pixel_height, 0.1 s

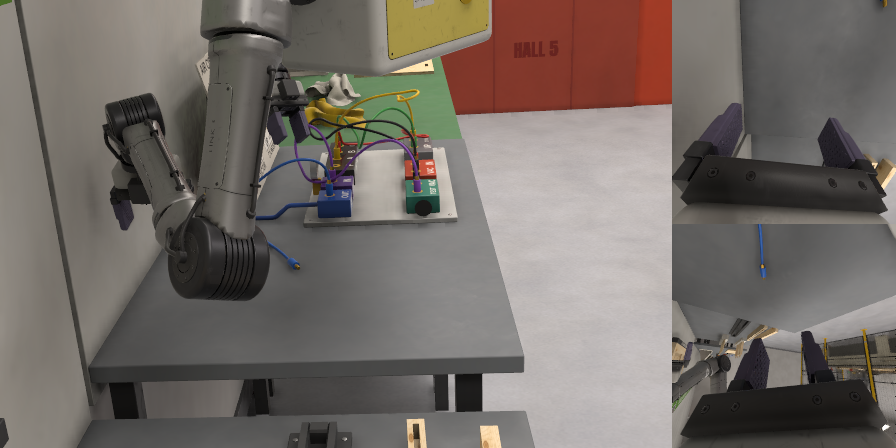R -114 440 1669, 26 80 -55, 78 16 61, 42. L -313 477 1343, 2 97 24, 99 1 -14, 94. Base. Camera 665, -2 35 94, 100 6 0

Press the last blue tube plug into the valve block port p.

R279143214487512480500 L157217188 B500500500
